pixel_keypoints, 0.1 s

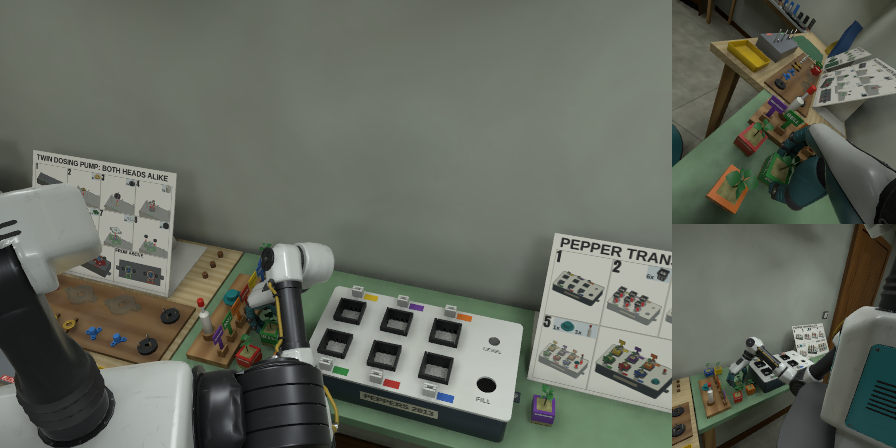R -140 220 1242, 6 78 63, -96 -14 25, 34, tips 15 21 125, 24 70 125, 7 70 125, -10 41 57, -22 41 52. Base. Camera 997, -6 -78 -63

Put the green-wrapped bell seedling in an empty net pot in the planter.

R426572476442637479425632476t501513498i499493499m500494498r500500500l500500500 B500500500
